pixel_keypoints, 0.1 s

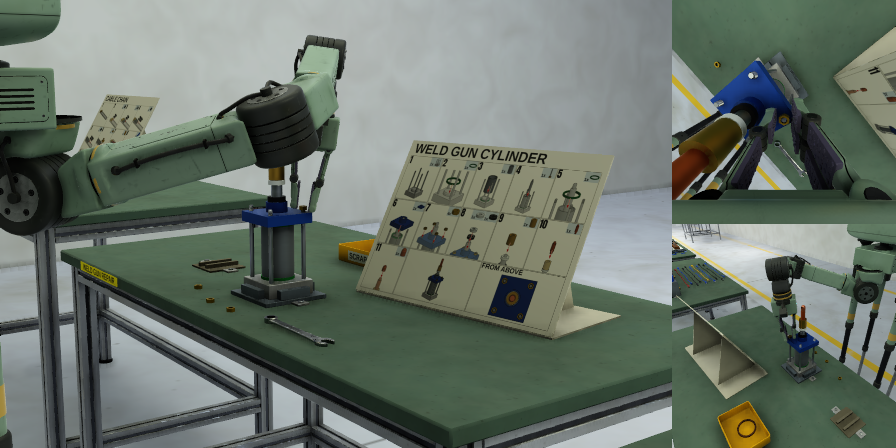R -55 -44 1670, -14 97 19, 99 14 1, 19. Base. Camera 408, 0 -99 -17

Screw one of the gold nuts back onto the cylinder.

R475360499457461493476462505 B500500500
